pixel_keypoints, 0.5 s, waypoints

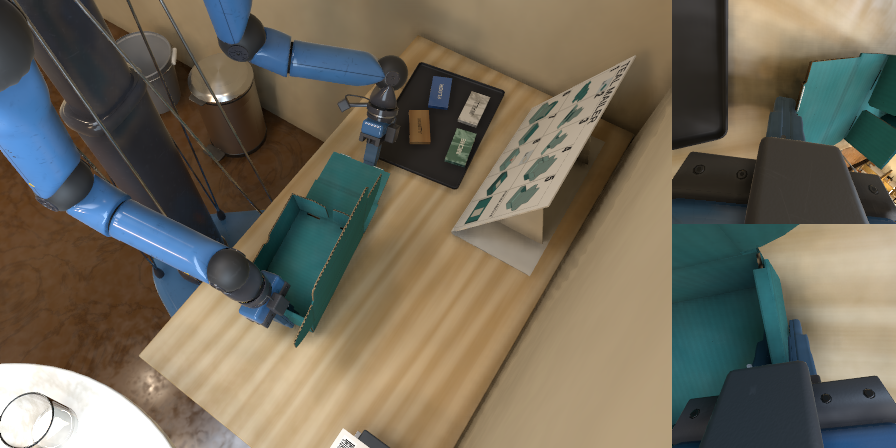R -98 194 1138, 41 50 76, -44 84 -31, 13. L 78 -136 1292, -17 84 52, -41 42 -81, 0. Base. Camera 1912, -4 -47 -88

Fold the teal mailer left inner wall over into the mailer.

R423599503456629501450644503 L541340481528414483532410483 B500500500
